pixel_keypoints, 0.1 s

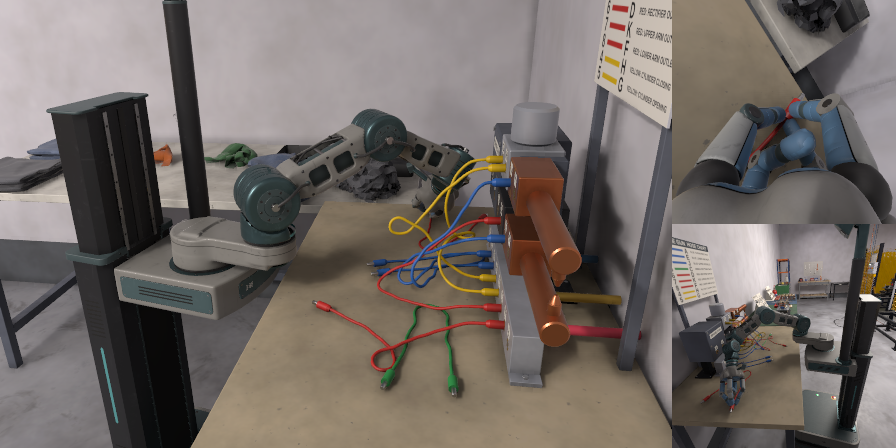R 260 -47 1622, -6 31 95, 99 -6 9, 2, tips 0 -10 159, 22 0 156, 0 11 156, 23 0 98. Base. Camera 601, -2 -93 -38

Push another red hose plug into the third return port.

R601449499589472499594472499t500501497i503500502m500487494r500500501 B500500500
